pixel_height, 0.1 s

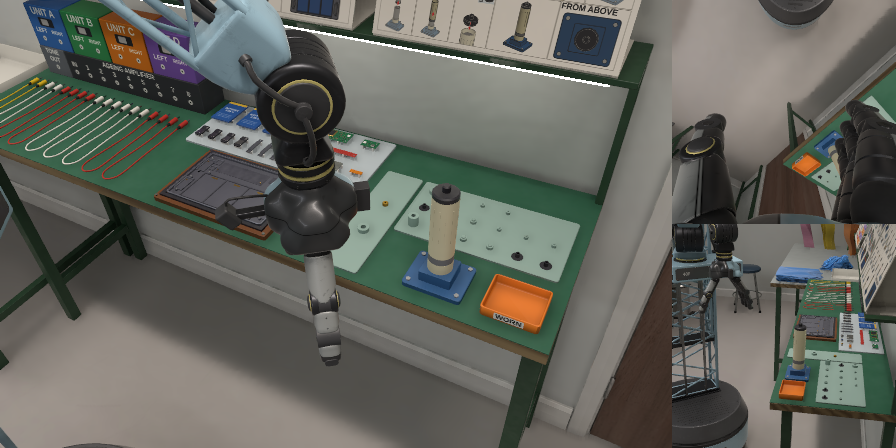R -50 538 493, 0 100 0, -13 0 99, 152, tips 0 -92 176, 30 90 178, 0 90 178, -30 90 178. Base. Camera 773, -4 66 75, 100 6 0

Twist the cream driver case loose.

R321287234500500501500 B543500507
